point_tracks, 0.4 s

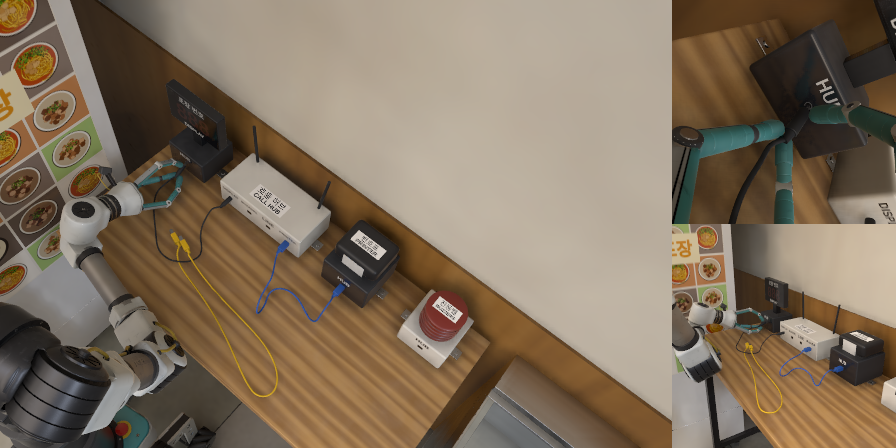R -405 -123 1550, 52 -40 76, 85 13 -52, 18, tips 0 -6 200, 27 16 200, -7 4 199. Base. Camera 1335, 10 -50 -86
0: (139.4, 191.6, 1.459)
1: (170.1, 173.9, 1.559)
2: (180.8, 175.2, 1.540)
3: (0.000, -0.006, 0.200)
4: (0.027, 0.016, 0.200)
5: (-0.007, 0.004, 0.199)
base: (0.000, 0.000, 0.000)

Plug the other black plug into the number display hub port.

0: (138.2, 190.2, 1.454)
1: (169.1, 172.6, 1.555)
2: (179.6, 173.9, 1.535)
3: (0.000, -0.006, 0.199)
5: (-0.007, 0.004, 0.200)
